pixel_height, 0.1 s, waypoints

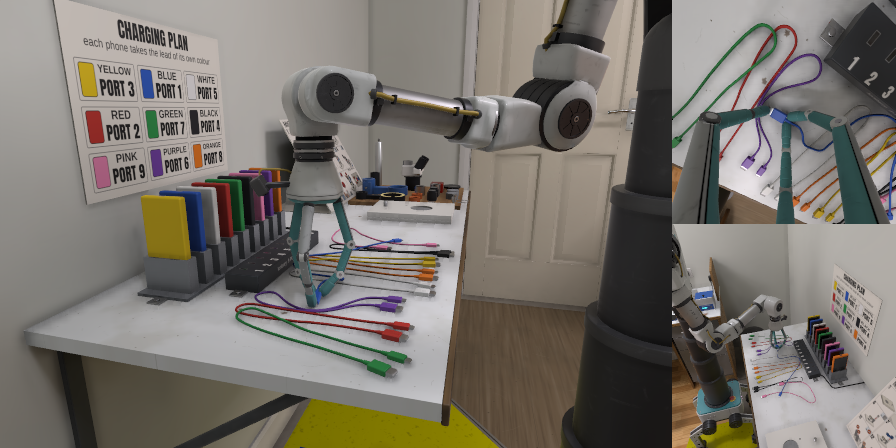R -33 271 636, 0 100 -2, 24 2 97, 23, tips 0 -32 200, 11 7 199, -5 7 198. Base. Camera 286, 0 25 97, 100 2 0

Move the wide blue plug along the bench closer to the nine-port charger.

R316290015501500500498t500500500i499500500m501499500 B500500500
